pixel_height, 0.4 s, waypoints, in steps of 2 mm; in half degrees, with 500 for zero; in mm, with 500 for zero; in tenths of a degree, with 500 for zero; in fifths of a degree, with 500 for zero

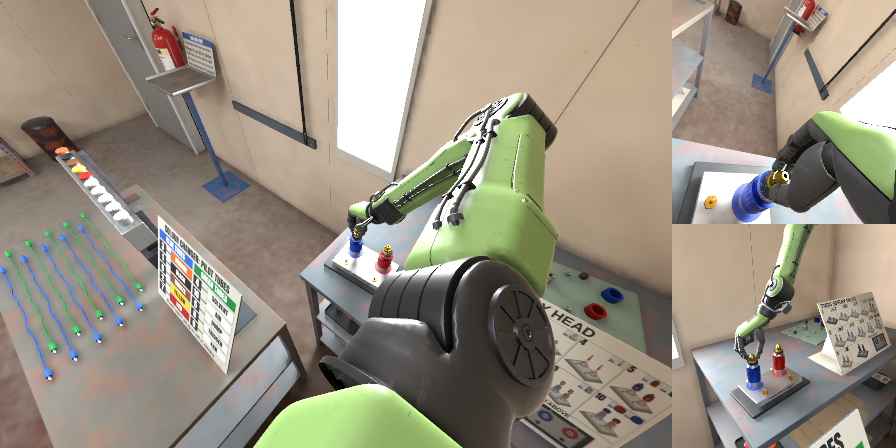R 67 653 518, -1 100 -2, -46 1 89, 14, tips 16 31 124, 24 59 126, 7 60 125, -10 43 57. Base. Head -52 50. Camera 1641, 0 77 64, 100 0 0

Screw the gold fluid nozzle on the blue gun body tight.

R356230493499527502486t501509498i499495499m500496498 B500500500
